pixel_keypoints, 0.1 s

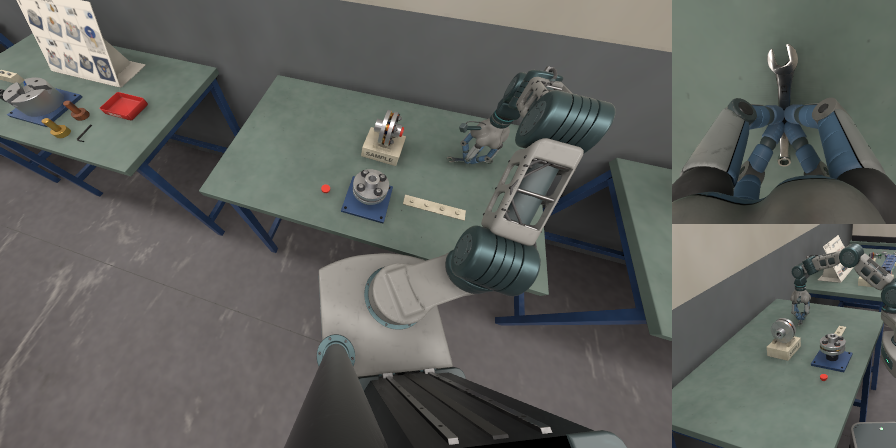R 500 -246 831, 0 42 91, 73 -62 29, 7, tips 0 -13 157, 14 0 157, 0 13 158, -12 0 158. Base. Camera 684, 0 -42 -91

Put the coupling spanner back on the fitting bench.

R652363504631403505634399501t500529479i458500464m500457463r542500463 B500500500
